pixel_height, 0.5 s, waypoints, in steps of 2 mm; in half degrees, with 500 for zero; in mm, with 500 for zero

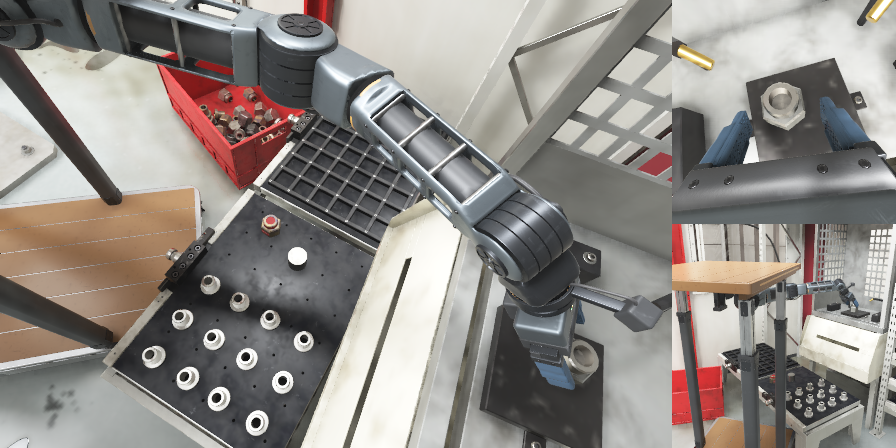R 357 461 88, 62 71 -33, -47 -1 -88, 82. Camera 1342, 10 87 48, 99 -11 0

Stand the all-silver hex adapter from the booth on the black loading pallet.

R563356423500499500499
